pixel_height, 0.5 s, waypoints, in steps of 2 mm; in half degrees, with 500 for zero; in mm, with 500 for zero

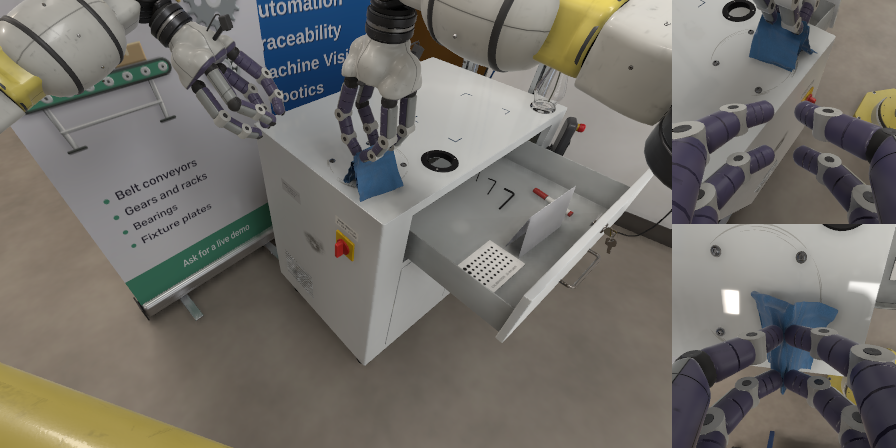R 78 441 684, -6 100 7, 70 9 -71, 0, tips 29 -12 235, 29 13 235, -29 11 234, -29 -14 234. L -167 416 758, 68 71 -19, -28 0 -96, 22, tips 30 24 234, 29 -24 235, -29 -24 235, -29 24 235. Camera 1397, 0 71 70, 100 0 0

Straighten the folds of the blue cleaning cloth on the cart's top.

R355123493509508510501t500521490i500469485m500475488r500527487 L264118490500500500501t500500500i500500500m500499500r500500500
